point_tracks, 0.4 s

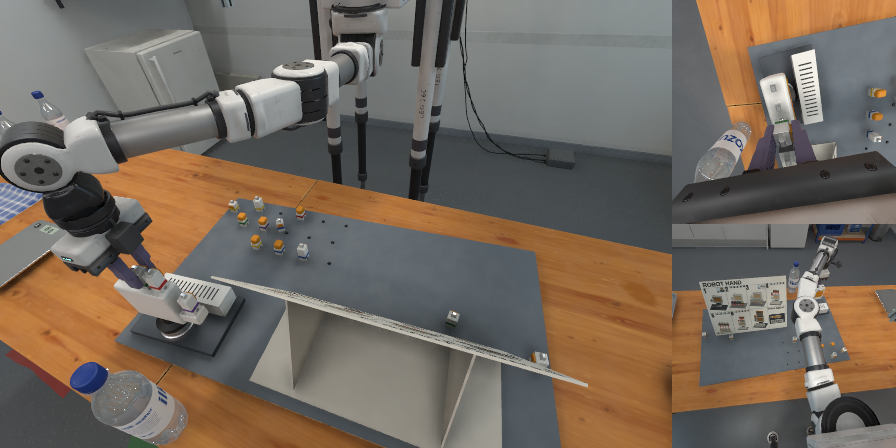R -323 83 508, 8 72 69, 28 -68 67, 22. Base. Camera 591, -8 -71 -70
0: (95.0, 220.8, 0.424)
1: (130.7, 283.4, 0.494)
2: (148.7, 263.2, 0.522)
base: (0.000, 0.000, 0.000)

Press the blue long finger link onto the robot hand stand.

0: (94.3, 219.7, 0.423)
1: (127.0, 286.2, 0.488)
2: (151.0, 259.4, 0.525)
